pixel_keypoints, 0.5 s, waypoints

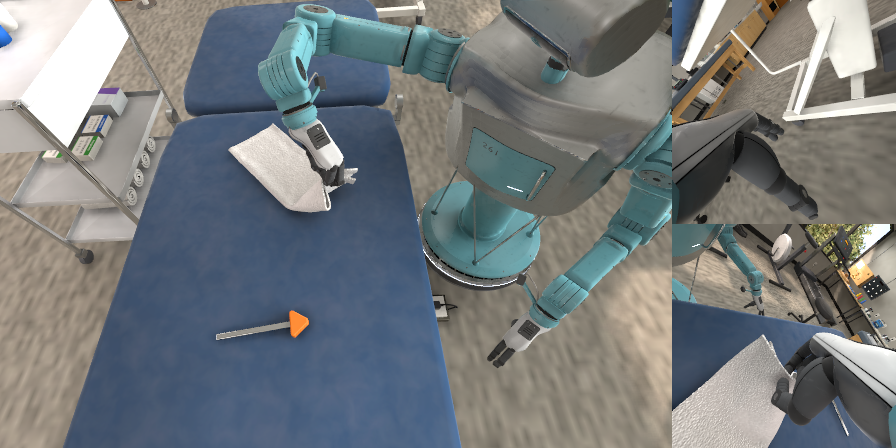R -24 -93 711, -6 53 85, 64 67 -37, 0, tips 18 39 105, 19 55 107, 6 45 62. L 455 322 902, 5 52 85, 68 -64 35, 96, tips 15 12 123, 21 -106 124, 4 -106 125. Camera 1402, -5 -53 -85

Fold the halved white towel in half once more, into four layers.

R456308505456376503462384503t501506498i501494497m500500500 L684659500
